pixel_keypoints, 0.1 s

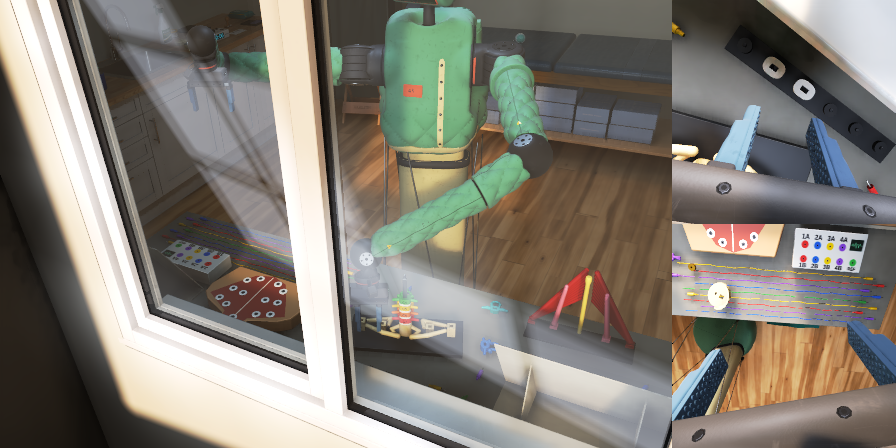R -383 -366 1970, 7 84 53, -97 -5 22, 110. L 91 283 1742, 5 97 25, -99 2 13, 43. Base. Camera 2097, -7 -85 -53

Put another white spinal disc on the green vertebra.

R371269500397325500359324500 L541615497526674498548681490 B500500500
